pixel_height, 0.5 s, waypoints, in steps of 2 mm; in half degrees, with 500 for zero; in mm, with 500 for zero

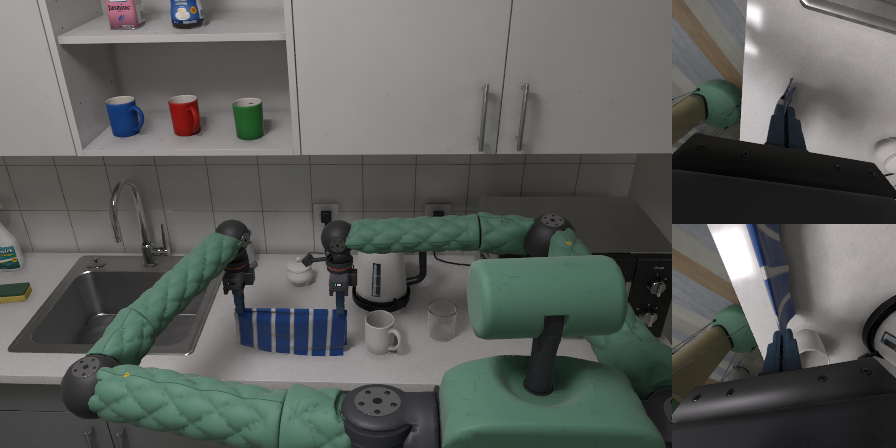R -17 965 1276, -1 100 -6, 6 6 100, 2. L -282 964 1291, 0 100 -6, 6 6 100, 2. Camera 2027, -1 49 87, 100 3 0

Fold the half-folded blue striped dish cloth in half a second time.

R338316541499500500498 L234314541498500500498
